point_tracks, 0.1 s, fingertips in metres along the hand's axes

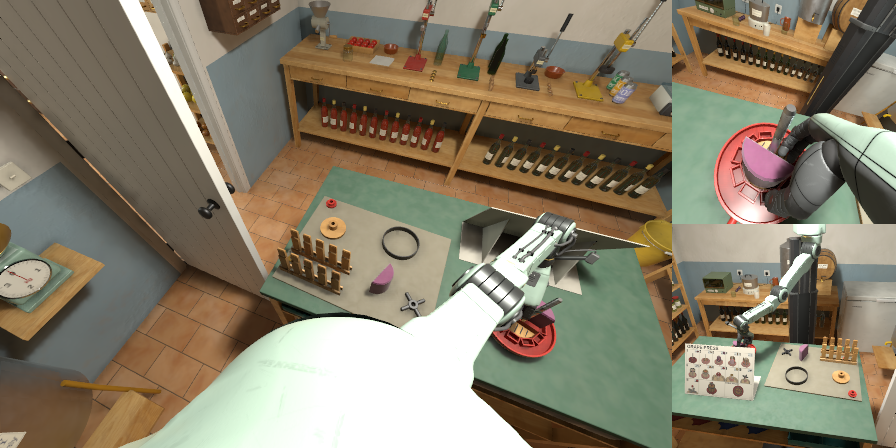R 573 235 795, 35 52 78, -57 78 -27, 56, tips 20 18 149, 30 94 150, 9 93 150, -13 48 78. Base. Camera 895, 0 -59 -80
0: (532.9, 287.0, 0.702)
1: (528.1, 289.6, 0.805)
2: (518.7, 311.1, 0.785)
3 thumb: (0.020, 0.018, 0.149)
4 index: (0.030, 0.094, 0.150)
5 middle: (0.009, 0.093, 0.150)
6 ring: (-0.013, 0.048, 0.078)
base: (0.000, 0.000, 0.000)

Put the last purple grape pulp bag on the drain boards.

0: (533.0, 287.1, 0.701)
1: (528.2, 289.6, 0.805)
2: (518.7, 311.1, 0.784)
3 thumb: (0.019, 0.018, 0.149)
5 middle: (0.008, 0.093, 0.150)
6 ring: (-0.013, 0.048, 0.079)
